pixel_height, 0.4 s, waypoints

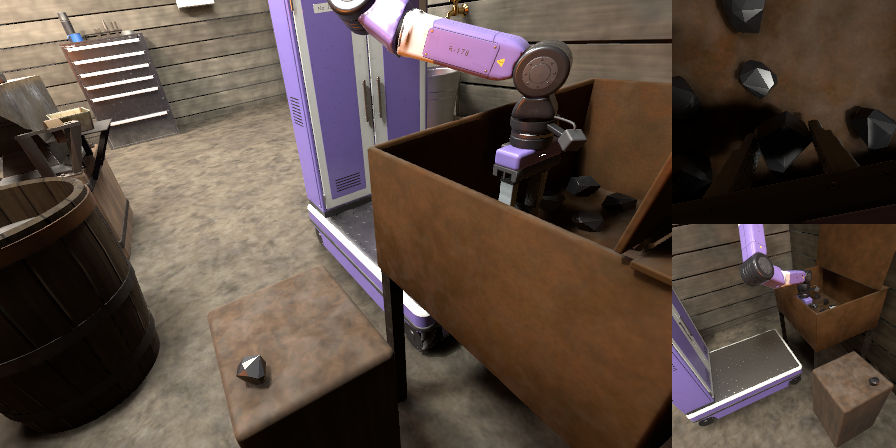R 303 368 562, 0 100 0, -89 0 -46, 58. Camera 406, -7 51 85, 99 13 0

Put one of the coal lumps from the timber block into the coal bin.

R516225015500500500490
